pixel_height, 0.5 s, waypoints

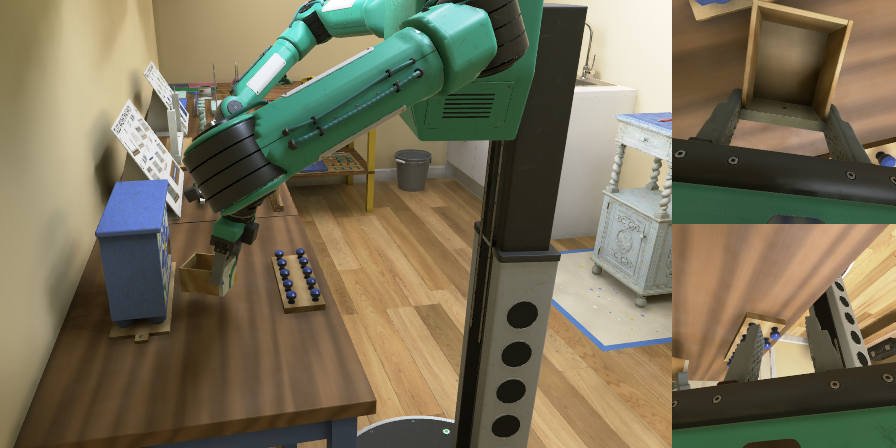R -186 492 1399, 37 86 -34, 67 1 74, 41. L -217 534 1043, -25 97 5, 20 0 98, 74. Base. Camera 625, 0 39 92, 100 -1 0

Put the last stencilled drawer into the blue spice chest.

R260189133500500500500 L212243088501452499490 B500500500
